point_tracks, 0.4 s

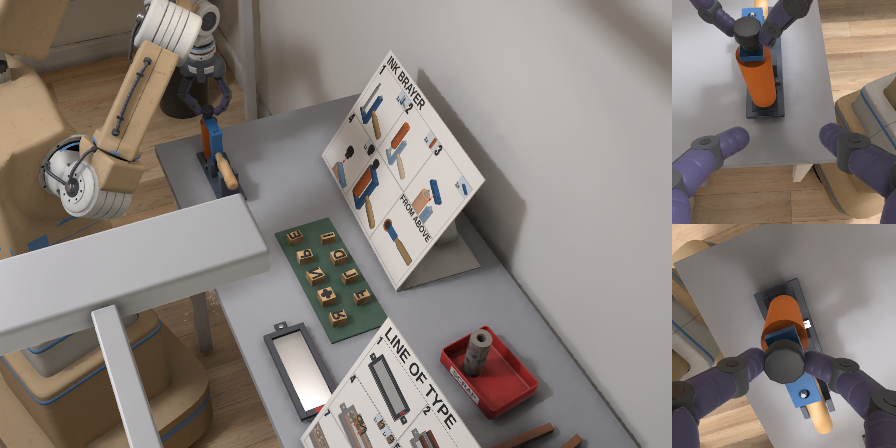R -277 -247 1724, -3 67 74, 100 1 4, 21, tips 0 -19 145, 0 19 146. L -349 -326 1773, 25 96 9, -92 27 -29, 46, tips 0 32 146, 0 -31 147. Base. Camera 1266, 4 -67 -74
0: (201.3, 62.5, 1.635)
1: (196.7, 108.1, 1.723)
2: (216.0, 108.4, 1.724)
3: (0.000, -0.019, 0.145)
4: (0.000, 0.019, 0.146)
10: (162.7, 22.3, 1.763)
11: (162.7, 78.9, 1.764)
12: (191.8, 72.6, 1.783)
13: (0.000, 0.032, 0.146)
14: (0.000, -0.031, 0.147)
base: (0.000, 0.000, 0.000)

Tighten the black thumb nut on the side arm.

0: (201.6, 62.2, 1.636)
1: (202.5, 105.3, 1.730)
2: (210.6, 110.9, 1.719)
3: (0.000, -0.005, 0.140)
4: (0.000, -0.003, 0.137)
10: (162.7, 22.3, 1.763)
11: (162.6, 78.9, 1.764)
12: (191.8, 72.6, 1.783)
13: (0.000, 0.031, 0.146)
14: (0.000, -0.031, 0.146)
